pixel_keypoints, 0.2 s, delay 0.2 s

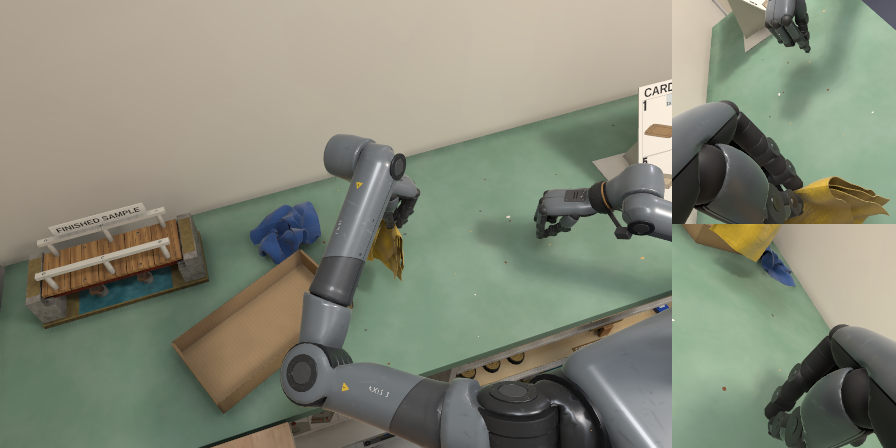R 451 17 1167, -9 58 81, -92 -36 16, 0, tips 15 41 123, 24 50 125, 6 45 63, -14 43 56. L 117 -7 1066, -3 67 74, -87 34 -34, 0, tips 17 -38 124, 24 -53 125, 6 -50 125, -13 -48 121. Camera 1027, -7 -63 -77

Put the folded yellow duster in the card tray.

R729459500t502506498i499492497m500500500r500500500 L534440481526510482535504483t502482494i499510496m500505498r500500500
